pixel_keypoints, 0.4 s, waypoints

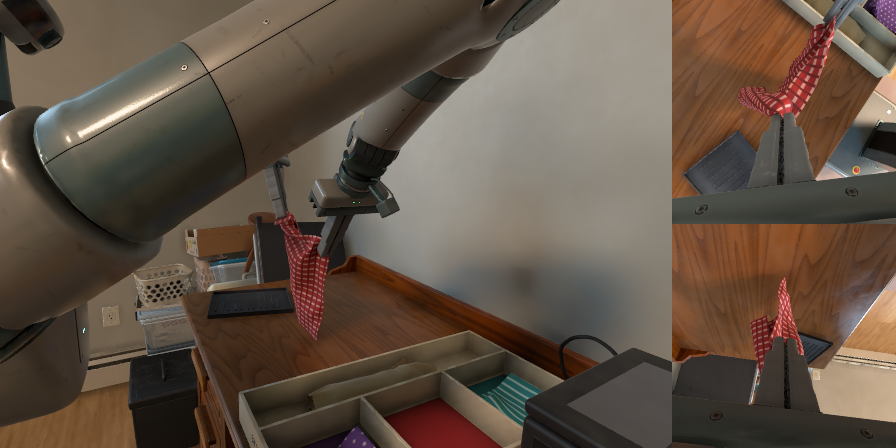R -20 49 768, -31 69 66, -88 7 -48, 2. L -125 -26 899, 24 97 -9, -30 -1 -95, 2. Base. Camera 423, 2 -98 -18

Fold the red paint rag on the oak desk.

R499431518489511492482511495 L432427524443495511448495501 B500500500
